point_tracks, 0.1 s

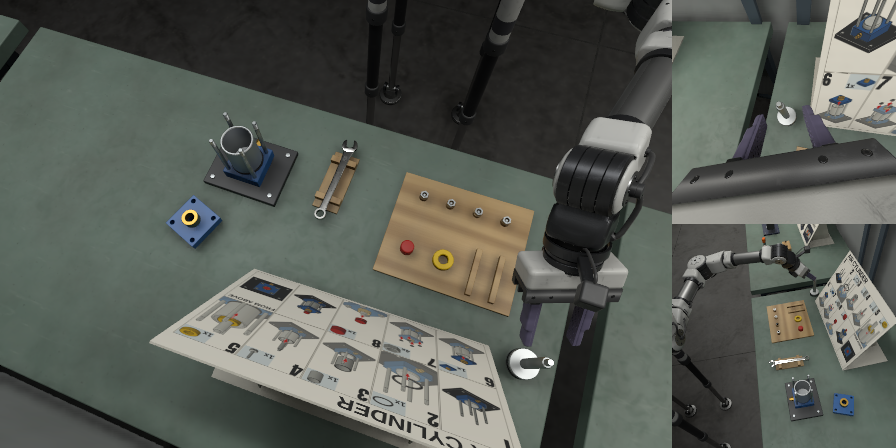R 285 147 567, 4 87 50, -100 2 5, 51. Base. Camera 747, -5 -33 -94
0: (570.5, 259.0, 0.507)
1: (577.2, 333.3, 0.565)
2: (522.4, 333.9, 0.569)
base: (0.000, 0.000, 0.000)

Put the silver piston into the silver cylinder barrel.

0: (573.2, 262.7, 0.512)
1: (580.0, 336.0, 0.570)
2: (525.9, 337.2, 0.573)
